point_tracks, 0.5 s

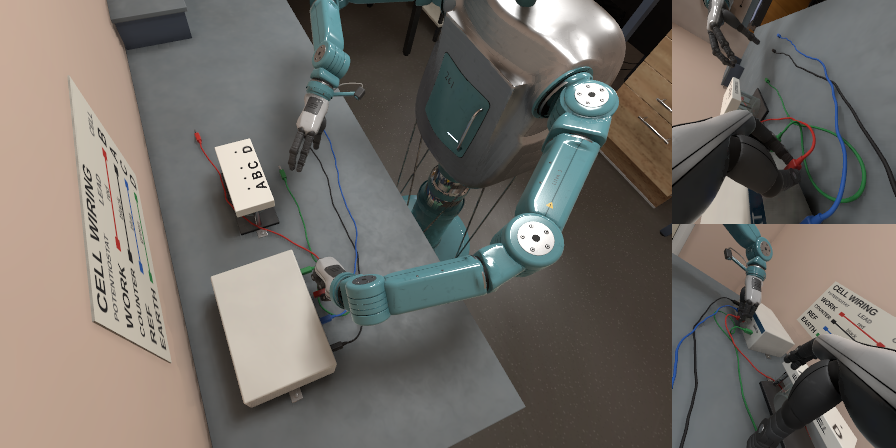R -70 -167 908, -19 74 65, -34 57 -75, 96, tips 15 -12 123, 21 106 124, 4 106 125. L -32 146 819, -29 56 77, 39 81 -44, 2, tips 16 -33 124, 17 -56 125, 7 -45 63. Base. Camera 1711, 6 -50 -87
0: (313.7, 108.1, 0.830)
1: (315.2, 144.5, 0.951)
2: (296.2, 165.3, 0.864)
3: (0.015, -0.012, 0.123)
4: (0.021, 0.106, 0.124)
5: (0.004, 0.106, 0.125)
10: (336.9, 263.4, 0.727)
11: (322.5, 294.0, 0.815)
12: (318.7, 285.1, 0.824)
13: (0.016, -0.033, 0.124)
14: (0.017, -0.056, 0.125)
15: (0.007, -0.045, 0.063)
base: (0.000, 0.000, 0.000)

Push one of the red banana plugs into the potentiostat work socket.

0: (313.5, 108.3, 0.830)
1: (315.1, 144.7, 0.952)
2: (296.1, 165.5, 0.865)
10: (331.4, 265.5, 0.724)
11: (317.3, 295.7, 0.812)
12: (313.9, 287.5, 0.821)
13: (0.019, -0.062, 0.112)
14: (0.021, -0.030, 0.111)
